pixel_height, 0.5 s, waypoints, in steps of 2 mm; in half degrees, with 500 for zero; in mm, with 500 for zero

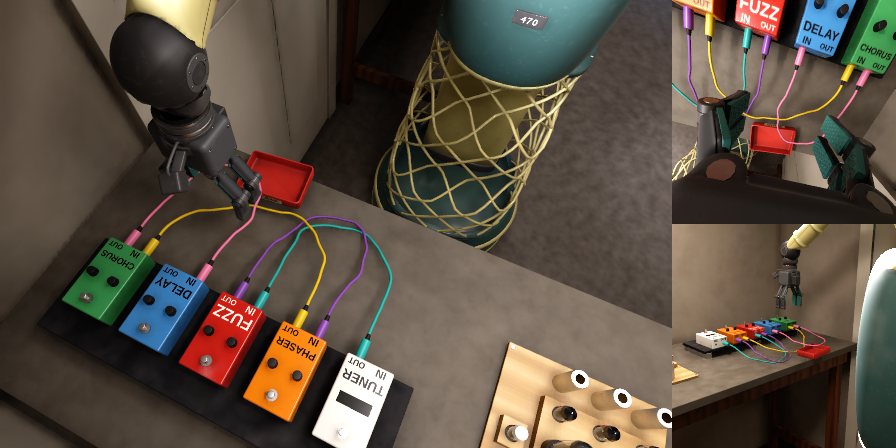R -165 523 322, 0 100 0, -90 0 43, 90. Camera 1575, 1 89 45, 100 -1 0

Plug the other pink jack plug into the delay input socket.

R220181530500500500499
